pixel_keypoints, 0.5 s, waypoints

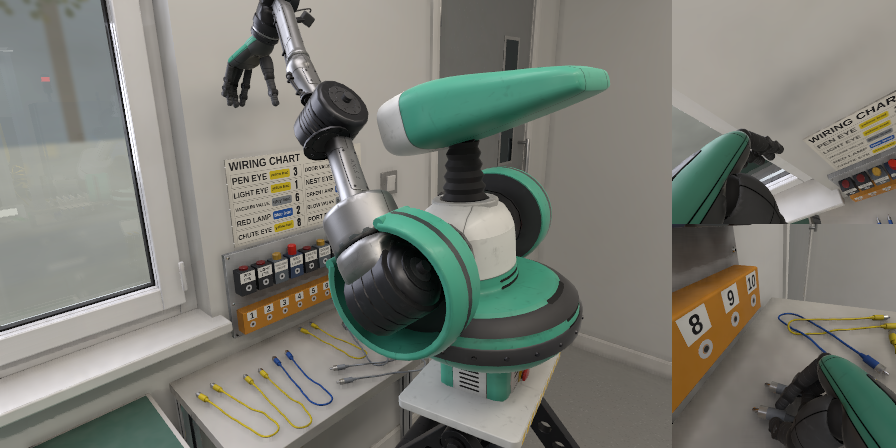R 104 288 1381, -32 69 65, 78 -21 59, 1, tips 15 36 124, 16 59 125, 6 44 66, -10 40 59, -21 40 53. L -179 -277 943, 2 96 29, 79 16 -59, 96, tips 15 12 123, 21 -106 124, 4 -106 125, -13 -107 122, -28 -104 102. Base. Camera 666, -5 -96 -27

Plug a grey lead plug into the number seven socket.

R544588496529621498531620494t501508498i501492498m500501496r500501498l500501498 L416230500 B500500500
